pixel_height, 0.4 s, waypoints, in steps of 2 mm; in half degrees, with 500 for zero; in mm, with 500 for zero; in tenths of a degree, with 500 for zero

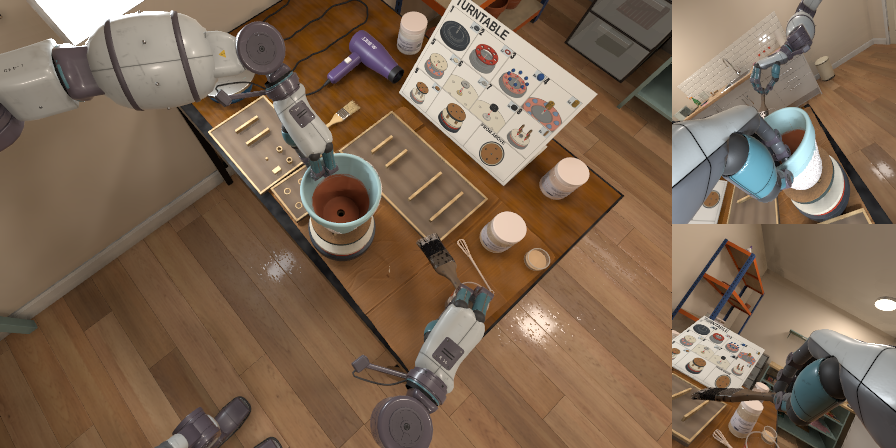R 226 699 101, 44 71 56, 50 -71 50, 0, tips 24 51 151, 32 66 151, 9 75 154. L -54 700 381, 9 99 -10, -69 13 71, 0, tips 22 -49 151, 32 -68 153, 10 -68 153. Base. Camera 1695, -1 94 34, 100 1 0

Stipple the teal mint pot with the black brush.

R442290492506504511500t497493503i501509504m499497500 L314166497500500500500t503477490i499513495m498513494 B500500500
